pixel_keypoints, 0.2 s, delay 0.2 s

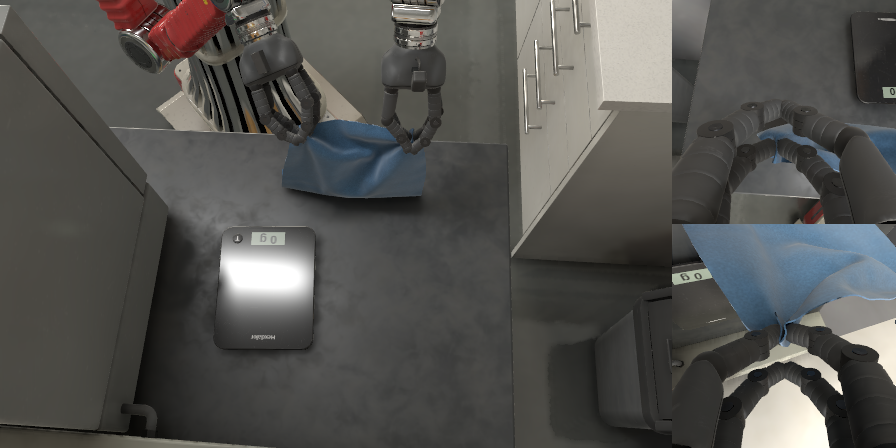R -56 -143 948, 37 88 29, 91 -29 -29, 0, tips 18 -7 147, 18 8 147, -18 5 148, -18 -5 148. L 112 -131 936, 1 83 56, -100 -1 4, 0, tips 18 2 147, 18 -6 148, -18 -13 146, -18 1 147. Camera 1040, -5 -35 -94

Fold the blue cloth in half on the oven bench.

R438299515458409524471403525t500529481i500460472m500458468r500542468 L573309530563416527576415527t500465473i500550455m500548464r500454458
